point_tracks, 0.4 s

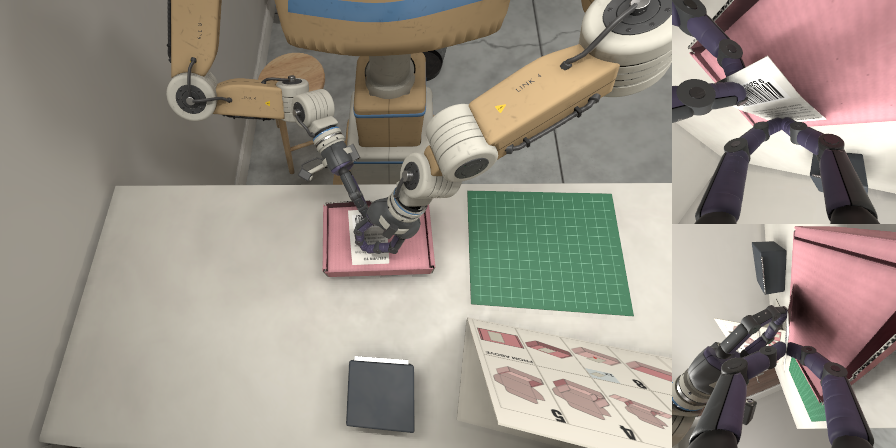R 59 -23 698, 45 89 -1, 15 -6 99, 0, tips 0 -4 144, 0 8 145. L 66 47 694, -30 49 82, 89 45 6, 0, tips 0 3 145, 0 -7 146. Base. Camera 1573, -15 -34 -93
0: (337.6, 158.4, 0.700)
1: (364.1, 211.9, 0.689)
2: (364.8, 211.6, 0.708)
3: (0.000, -0.004, 0.144)
4: (0.000, 0.008, 0.145)
10: (394.5, 215.6, 0.596)
11: (372.6, 248.6, 0.695)
12: (363.7, 244.1, 0.693)
13: (0.000, 0.003, 0.145)
14: (0.000, -0.007, 0.146)
base: (0.000, 0.000, 0.000)

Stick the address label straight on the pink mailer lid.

0: (338.5, 158.5, 0.712)
1: (364.6, 211.0, 0.700)
2: (365.3, 210.7, 0.720)
3: (0.000, 0.008, 0.138)
4: (0.000, -0.011, 0.135)
10: (394.7, 216.5, 0.606)
11: (372.7, 249.0, 0.704)
12: (364.0, 244.6, 0.703)
13: (0.000, -0.013, 0.136)
14: (0.000, 0.019, 0.132)
